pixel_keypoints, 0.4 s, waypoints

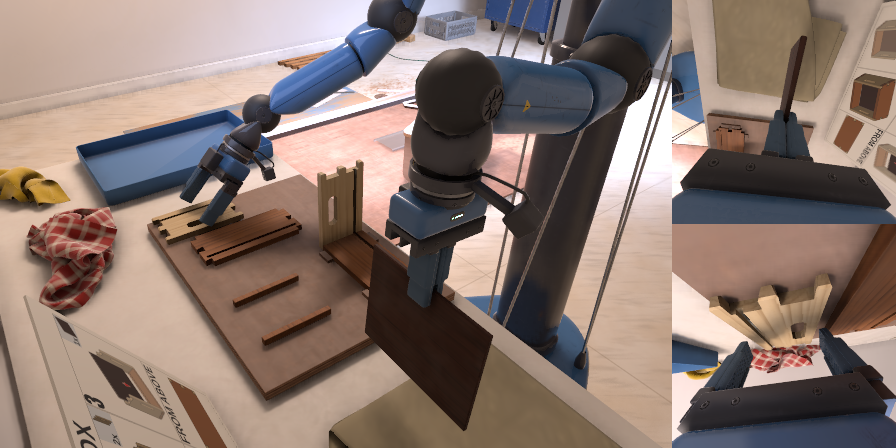R -274 -35 1062, -58 81 7, 57 46 -68, 94. L 99 72 592, -4 85 53, -82 27 -50, 5. Base. Camera 617, -1 -83 -56

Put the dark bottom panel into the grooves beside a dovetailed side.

R395411507352466506373503506 L603453500581599502595591498 B500500500
